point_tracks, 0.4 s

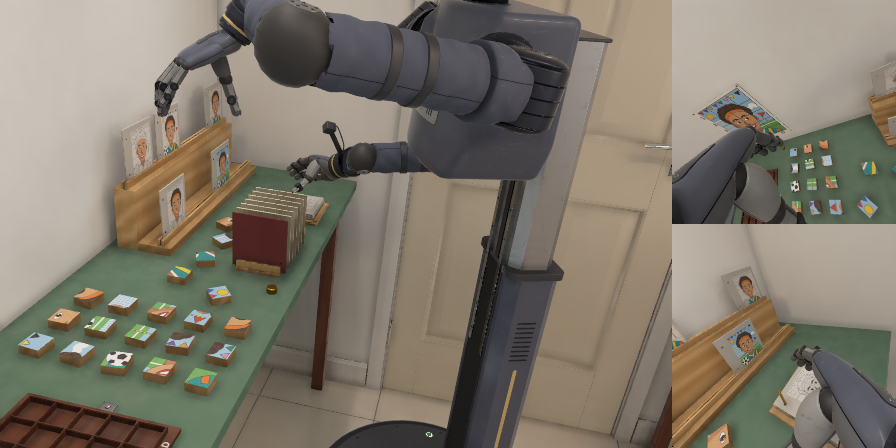R -117 -105 1572, -84 52 17, -9 -43 90, 96, tips 14 -28 113, 21 122 114, 4 123 115, -13 123 111, -29 119 91. L -228 -195 1052, -8 90 42, 98 1 17, 96, tips 15 12 123, 21 -106 124, 4 -106 125, -13 -107 122, -28 -104 102. Base. Camera 1470, 8 -90 -42
0: (328.1, 155.0, 1.553)
1: (288.8, 189.7, 1.520)
2: (287.7, 172.7, 1.625)
3: (0.014, -0.028, 0.113)
4: (0.021, 0.122, 0.114)
5: (0.004, 0.123, 0.115)
6: (-0.013, 0.123, 0.111)
7: (-0.029, 0.119, 0.091)
10: (198.6, 33.2, 1.001)
11: (234.4, 108.3, 1.062)
12: (163.7, 105.6, 1.042)
13: (0.015, 0.012, 0.123)
14: (0.021, -0.106, 0.124)
15: (0.004, -0.106, 0.125)
16: (-0.013, -0.107, 0.122)
17: (-0.028, -0.104, 0.102)
base: (0.000, 0.000, 0.000)

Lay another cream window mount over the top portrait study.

0: (327.9, 155.5, 1.561)
1: (294.5, 190.1, 1.501)
2: (281.2, 174.2, 1.600)
3: (0.015, -0.028, 0.113)
6: (-0.012, 0.123, 0.111)
10: (198.6, 33.1, 1.001)
11: (234.4, 108.2, 1.062)
12: (163.7, 105.4, 1.042)
